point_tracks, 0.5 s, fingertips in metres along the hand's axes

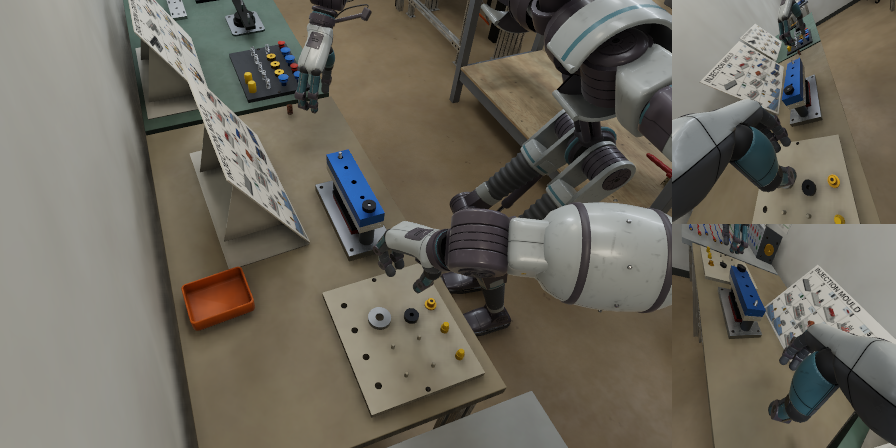R -47 -334 1262, -1 65 76, -43 68 -59, 67, tips 21 14 153, 33 102 155, 9 102 154. L 133 95 910, -1 65 76, 69 56 -46, 38, tips 21 -29 154, 34 -87 154, 9 -87 154. Base. Camera 885, 0 -65 -76
0: (315.9, 52.5, 1.171)
1: (324.1, 86.2, 1.288)
2: (309.1, 103.8, 1.236)
3 thumb: (0.021, 0.014, 0.153)
4 index: (0.033, 0.102, 0.155)
5 middle: (0.009, 0.102, 0.154)
10: (414.6, 233.5, 0.819)
11: (417.8, 283.1, 0.897)
12: (394.6, 264.5, 0.924)
13 thumb: (0.021, -0.029, 0.154)
14 index: (0.034, -0.087, 0.154)
15 middle: (0.009, -0.087, 0.154)
base: (0.000, 0.000, 0.000)

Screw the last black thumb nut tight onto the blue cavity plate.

0: (315.9, 52.8, 1.171)
1: (324.2, 86.4, 1.288)
2: (309.1, 104.1, 1.237)
4 index: (0.033, 0.101, 0.155)
10: (419.8, 267.3, 0.839)
11: (423.0, 313.6, 0.916)
12: (400.5, 294.4, 0.944)
